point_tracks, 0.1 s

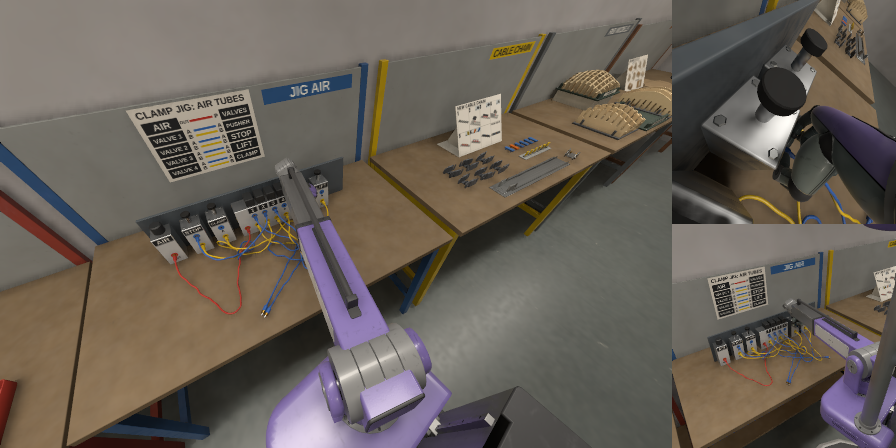R -141 -98 1114, -21 71 68, 87 -18 46, 0, tips 16 37 104, 20 59 105, 7 33 70, -8 29 64, -17 31 57. Base. Camera 838, 0 -68 -73
0: (307.8, 180.3, 1.033)
1: (302.4, 202.1, 1.110)
2: (306.4, 201.5, 1.119)
3: (0.016, 0.037, 0.104)
4: (0.020, 0.059, 0.105)
5: (0.007, 0.033, 0.070)
6: (-0.008, 0.029, 0.064)
7: (-0.017, 0.031, 0.057)
base: (0.000, 0.000, 0.000)

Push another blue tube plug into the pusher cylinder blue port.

0: (307.7, 180.3, 1.032)
1: (302.3, 202.2, 1.108)
2: (306.3, 201.5, 1.117)
3: (0.021, 0.052, 0.092)
4: (0.022, 0.043, 0.095)
5: (0.007, 0.032, 0.071)
6: (-0.009, 0.029, 0.063)
7: (-0.016, 0.031, 0.057)
